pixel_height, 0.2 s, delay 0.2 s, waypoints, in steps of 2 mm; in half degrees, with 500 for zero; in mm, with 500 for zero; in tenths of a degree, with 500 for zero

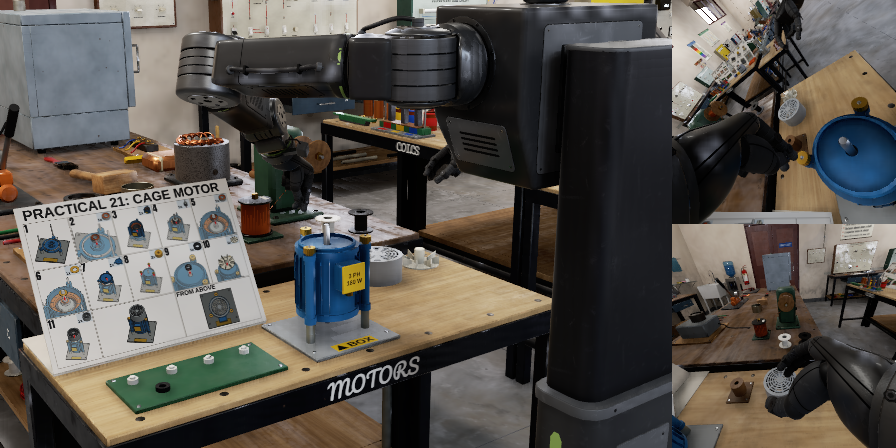R 201 391 1751, -68 71 -19, -28 0 96, 35, tips 13 15 104, 20 63 105, 5 63 105, -8 34 56, -18 33 50. L -70 413 1599, -1 100 0, -50 0 -87, 0, tips 13 -45 101, 20 -40 105, 4 -35 101, -9 -34 52, -18 -34 46. Base. Camera 1412, 0 27 96, 100 1 0

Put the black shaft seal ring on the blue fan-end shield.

R434175511500500500501t500500500i501500500m500499500r500500500l501500499 L273216498500464500500t500506503i499500500m501495503r500500500l500500501 B500500500
